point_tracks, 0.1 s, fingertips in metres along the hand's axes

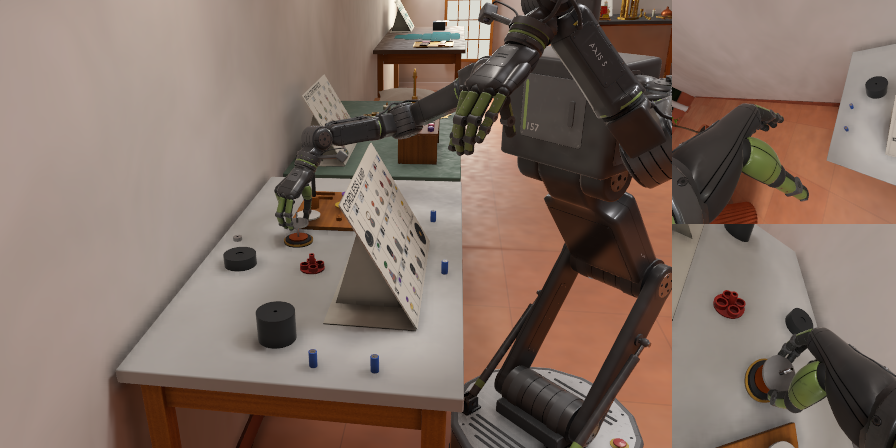R -101 -8 1667, 2 92 39, -65 31 -70, 48, tips 15 15 124, 24 78 126, 6 79 125, -10 43 56, -22 42 51. L 226 -132 976, 4 92 40, 82 -25 51, 96, tips 15 12 123, 21 -106 124, 4 -106 125, -13 -107 122, -28 -104 102. Base. Camera 708, -3 -92 -40
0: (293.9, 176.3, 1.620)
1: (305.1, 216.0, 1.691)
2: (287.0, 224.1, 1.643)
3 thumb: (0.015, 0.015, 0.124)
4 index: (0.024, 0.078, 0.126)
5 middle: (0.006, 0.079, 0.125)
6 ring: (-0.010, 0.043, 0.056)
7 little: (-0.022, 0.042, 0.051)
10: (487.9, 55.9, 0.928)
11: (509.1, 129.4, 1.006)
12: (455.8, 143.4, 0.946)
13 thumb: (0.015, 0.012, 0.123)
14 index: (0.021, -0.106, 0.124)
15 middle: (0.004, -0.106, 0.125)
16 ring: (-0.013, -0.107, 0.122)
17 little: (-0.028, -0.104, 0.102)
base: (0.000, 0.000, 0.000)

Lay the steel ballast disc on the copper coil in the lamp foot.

0: (294.4, 184.8, 1.629)
1: (303.6, 224.8, 1.695)
2: (289.5, 231.2, 1.658)
3 thumb: (0.016, 0.032, 0.121)
4 index: (0.023, 0.069, 0.124)
5 middle: (0.006, 0.071, 0.123)
7 little: (-0.021, 0.042, 0.051)
10: (487.8, 56.0, 0.928)
11: (508.8, 129.6, 1.006)
12: (455.6, 143.5, 0.946)
